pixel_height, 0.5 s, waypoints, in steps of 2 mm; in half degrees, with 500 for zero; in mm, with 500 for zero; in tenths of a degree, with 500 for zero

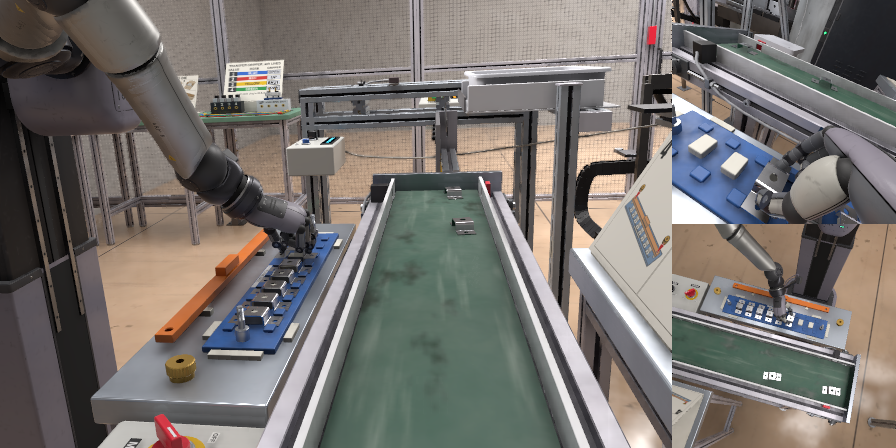R -77 267 852, 8 87 48, 99 0 -16, 16, tips 13 19 104, 12 58 105, 6 37 55, -9 36 49. Base. Camera 1138, -1 26 96, 100 5 0

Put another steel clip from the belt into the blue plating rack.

R295252431500500500485t501505499i502495499m500500500r500500500 B500500500
